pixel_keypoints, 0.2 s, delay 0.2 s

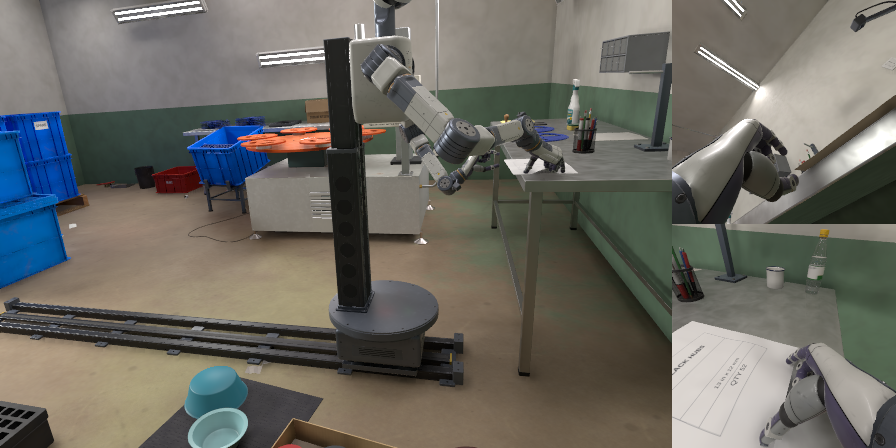R 722 -185 1511, 20 64 74, 96 2 -28, 71, tips 14 -13 122, 16 103 124, 6 44 74, -10 40 67, -21 39 60. L 660 -265 1804, 99 -4 -13, 8 95 31, 18, tips 15 -23 125, 15 -70 125, 6 -43 74, -10 -40 66, -21 -39 60. Base. Camera 1146, -7 -95 -30

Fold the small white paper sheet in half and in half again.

R712380501694421499718421502t498503501i499489503m500501501r500500499l500500500 L628405500658408499658398501t500500500i500500500m500500500r500500500l500500500 B500500500
